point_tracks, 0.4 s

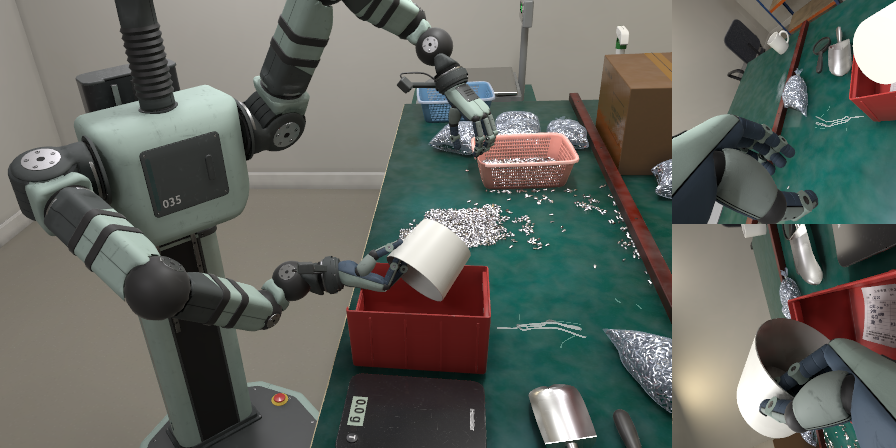R 111 42 1021, 68 -72 -15, 72 69 -3, 0, tips 13 30 105, 18 41 105, 3 41 105, -11 42 103. L 252 -147 1159, 8 87 48, -63 -33 71, 36, tips 13 -15 104, 18 -64 106, 4 -63 105, -10 -64 102. Camera 1487, -8 -87 -48
0: (351.7, 297.6, 1.039)
1: (396.2, 243.8, 1.021)
2: (404.7, 252.0, 1.021)
3: (0.013, 0.030, 0.105)
4: (0.018, 0.041, 0.105)
5: (0.003, 0.041, 0.105)
6: (-0.011, 0.042, 0.103)
10: (468.1, 84.8, 1.101)
11: (455.5, 142.9, 1.179)
12: (478.2, 149.8, 1.139)
13: (0.013, -0.015, 0.104)
14: (0.018, -0.064, 0.106)
15: (0.004, -0.063, 0.105)
16: (-0.010, -0.064, 0.102)

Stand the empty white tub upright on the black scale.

0: (348.2, 291.5, 1.025)
1: (395.1, 238.1, 1.016)
2: (403.5, 246.7, 1.015)
3: (0.014, 0.054, 0.094)
4: (0.015, 0.026, 0.098)
5: (0.003, 0.038, 0.103)
6: (-0.010, 0.039, 0.101)
10: (468.0, 84.7, 1.101)
11: (455.3, 142.9, 1.179)
12: (478.3, 149.9, 1.139)
